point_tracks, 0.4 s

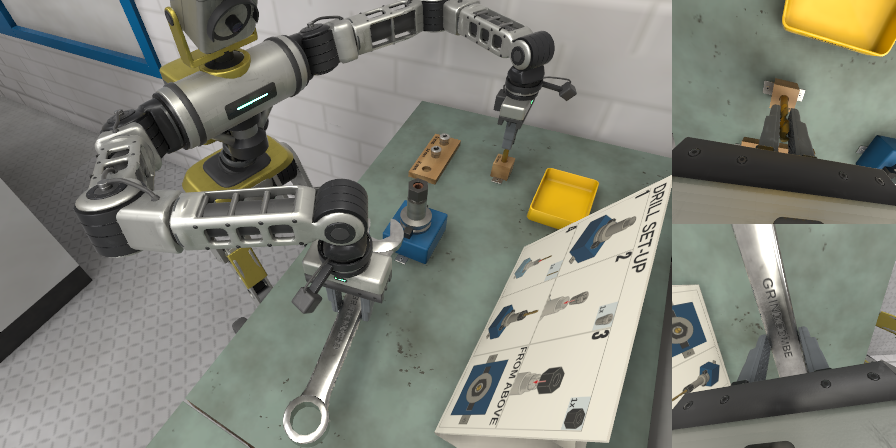R 24 126 644, 9 67 74, -92 -22 31, 37. L 389 -187 955, 9 67 74, -51 67 -54, 11. Base. Camera 713, -9 -67 -74
0: (345.5, 257.9, 0.556)
1: (368.9, 311.6, 0.635)
2: (333.5, 300.9, 0.653)
10: (520.1, 92.2, 0.866)
11: (505.9, 144.0, 0.946)
12: (510.0, 136.2, 0.963)
base: (0.000, 0.000, 0.000)

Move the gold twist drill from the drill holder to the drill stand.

0: (345.1, 256.5, 0.554)
1: (365.5, 309.5, 0.635)
2: (336.2, 300.7, 0.650)
10: (519.6, 91.9, 0.867)
11: (503.9, 146.9, 0.940)
12: (511.3, 133.0, 0.970)
